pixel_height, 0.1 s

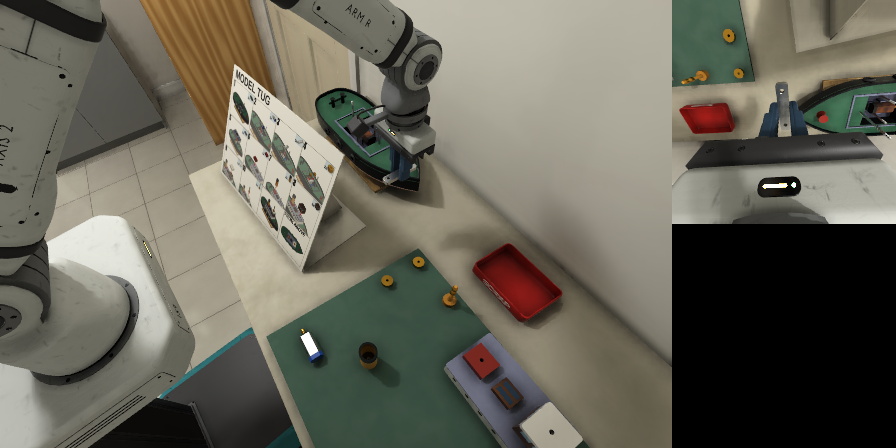R 76 485 454, 0 100 0, -51 0 86, 15. Base. Camera 675, -8 82 57, 99 10 0

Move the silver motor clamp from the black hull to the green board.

R393196177499500500494 B500500500
